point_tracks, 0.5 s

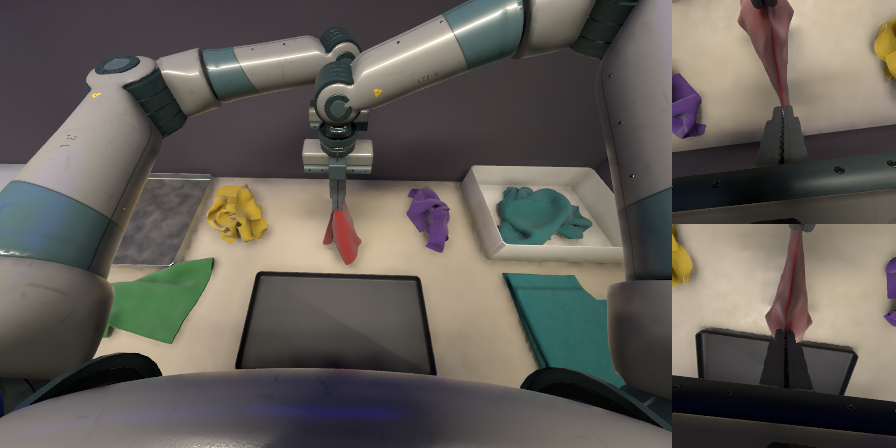R 4 -49 577, 1 57 82, 100 2 -2, 2. L 7 -164 655, 0 56 83, -100 -2 2, 2. Base. Camera 679, 0 -56 -83
0: (336.9, 164.1, 0.479)
1: (332.2, 202.6, 0.578)
2: (341.4, 202.7, 0.577)
10: (337.9, 123.0, 0.556)
11: (333.5, 162.8, 0.655)
12: (341.6, 162.9, 0.655)
base: (0.000, 0.000, 0.000)

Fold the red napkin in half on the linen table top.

0: (276.5, 157.0, 0.488)
1: (282.2, 195.7, 0.588)
2: (290.3, 195.9, 0.587)
10: (286.2, 116.6, 0.567)
11: (290.0, 157.0, 0.666)
12: (297.2, 157.1, 0.665)
